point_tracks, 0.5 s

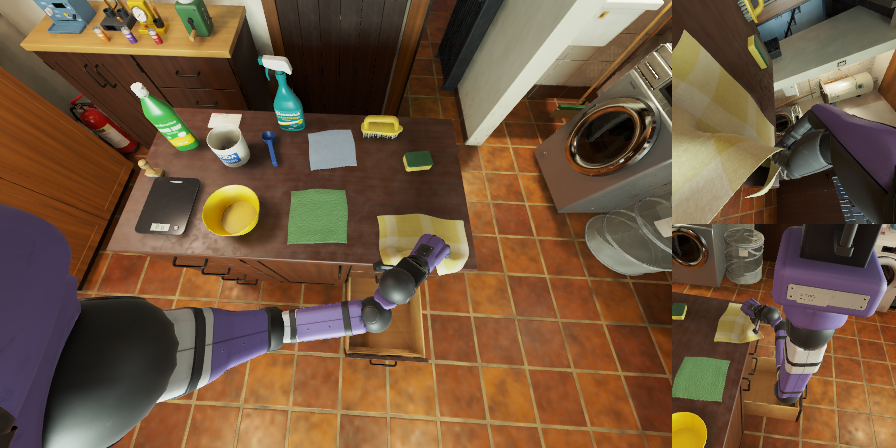R 283 85 658, 57 29 77, 40 -92 5, 0, tips 17 42 123, 22 54 121, 4 49 123, -13 48 120, -28 49 106. Base. Camera 1308, 0 -36 -93
0: (420.0, 242.7, 0.566)
1: (430.1, 255.0, 0.657)
2: (432.7, 248.7, 0.658)
3: (0.017, 0.042, 0.123)
4: (0.022, 0.054, 0.121)
5: (0.004, 0.049, 0.123)
6: (-0.013, 0.048, 0.120)
7: (-0.028, 0.049, 0.106)
base: (0.000, 0.000, 0.000)

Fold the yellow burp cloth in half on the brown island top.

0: (418.2, 217.9, 0.591)
1: (430.0, 242.7, 0.665)
2: (431.7, 236.8, 0.672)
3: (0.018, 0.067, 0.111)
4: (0.020, 0.039, 0.115)
5: (0.005, 0.042, 0.120)
